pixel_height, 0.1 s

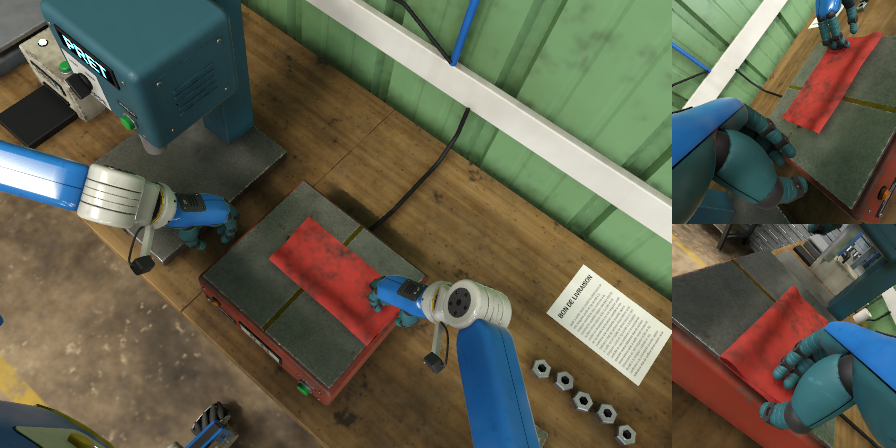R 153 922 309, -1 100 0, -76 -1 65, 28, tips 15 25 124, 22 69 125, 4 68 125. L -151 832 399, 0 100 0, -88 0 -47, 24, tips 15 -27 124, 21 -66 126, 4 -67 125. Base. Camera 937, 6 89 46, 100 -6 0

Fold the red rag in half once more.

R392314014501500501501t500501500i499500500m500500500 L212238105500500500501t500500500i500500500m500500500 B500500500
